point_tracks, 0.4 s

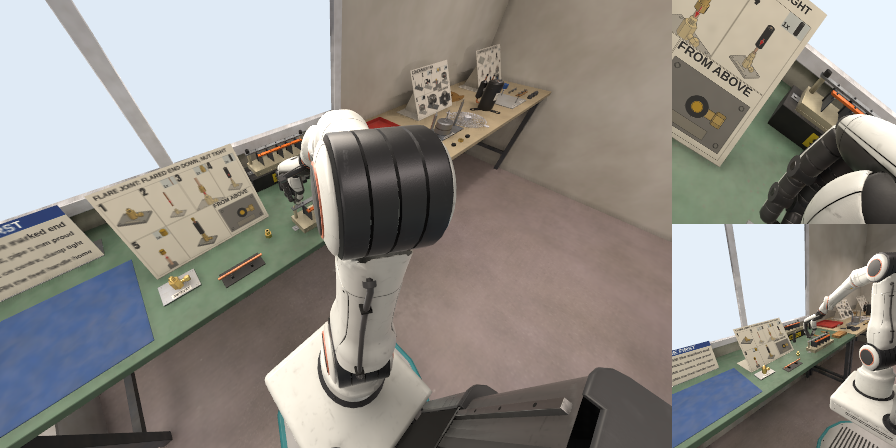R -148 -96 811, -3 65 76, -65 -59 48, 3, tips 23 49 177, 34 76 178, 9 71 177, -14 61 80, -31 59 73. Base. Head -41 48. Camera 669, 0 -67 -74
0: (290.0, 168.8, 0.719)
1: (296.0, 198.1, 0.805)
2: (292.3, 194.7, 0.816)
3: (0.023, 0.049, 0.177)
4: (0.034, 0.076, 0.178)
5: (0.009, 0.071, 0.177)
6: (-0.014, 0.061, 0.080)
7: (-0.031, 0.059, 0.073)
base: (0.000, 0.000, 0.000)
head: (-0.714, 0.839)

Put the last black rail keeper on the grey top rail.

0: (287.9, 172.9, 0.728)
1: (293.9, 201.2, 0.815)
2: (290.8, 198.1, 0.825)
3: (0.024, 0.062, 0.173)
4: (0.032, 0.068, 0.175)
5: (0.008, 0.066, 0.175)
6: (-0.015, 0.061, 0.080)
7: (-0.030, 0.059, 0.073)
head: (-0.713, 0.839)
